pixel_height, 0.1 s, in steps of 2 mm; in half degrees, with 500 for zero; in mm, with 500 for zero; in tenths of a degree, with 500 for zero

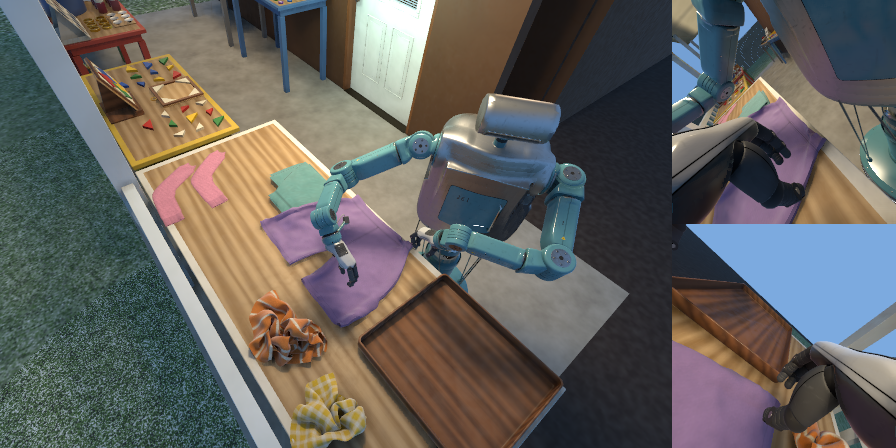R 78 1026 618, 10 98 -18, 50 -20 -84, 40, tips 15 19 125, 21 74 126, 4 74 125. L 357 1028 739, 0 100 1, 59 0 -81, 39, tips 15 -20 124, 21 -74 126, 4 -74 125. Base. Camera 1970, 3 77 64, 100 -4 0

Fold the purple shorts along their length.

R346280468503504501501t500500500i500500500m500500500 L420246467500500500501t500500500i500500500m500500500 B500500500
